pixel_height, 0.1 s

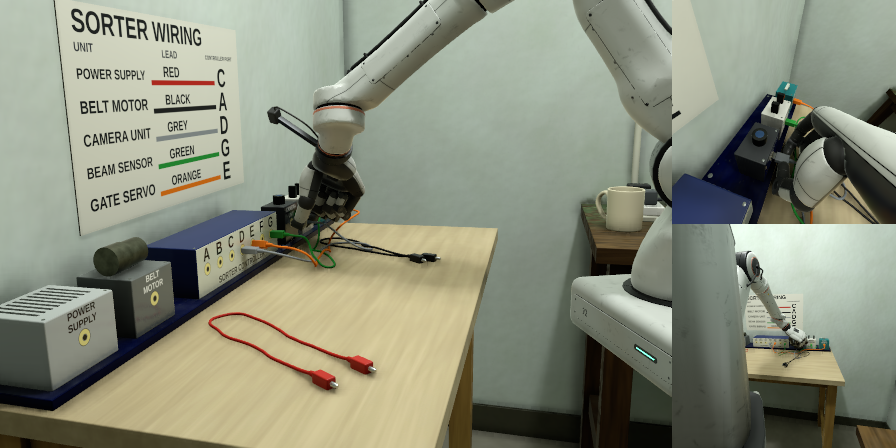R -73 267 1237, -40 91 9, 32 5 95, 1, tips 24 51 153, 25 83 156, 9 64 89, -15 61 79, -31 59 72. Base. Camera 303, -1 20 98, 100 3 0

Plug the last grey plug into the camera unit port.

R299228037500504500499t504518491i504482490m500500500r500500500l501500500 B500500500
